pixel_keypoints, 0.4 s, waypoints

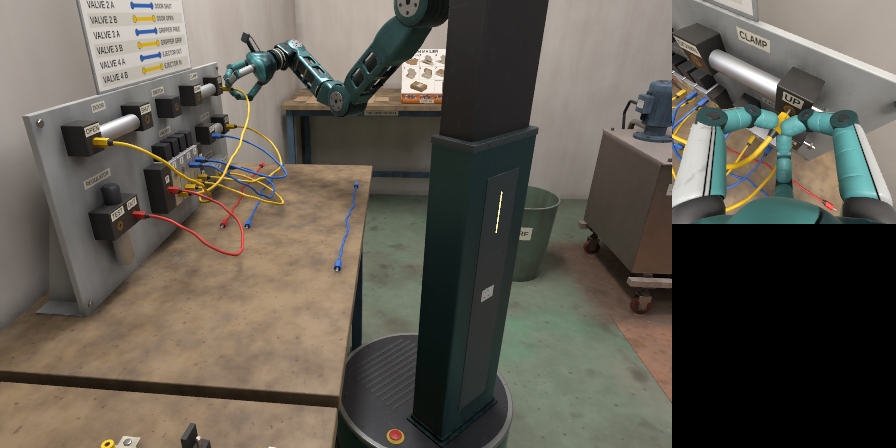R -314 -389 1322, -84 54 -7, -13 -7 99, 8, tips 0 -16 136, 5 3 131, -13 8 136. Base. Camera 1290, -2 -91 -42

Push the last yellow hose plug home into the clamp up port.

R423263502387294505388296499t500506496i500500499m508491492 B500500500
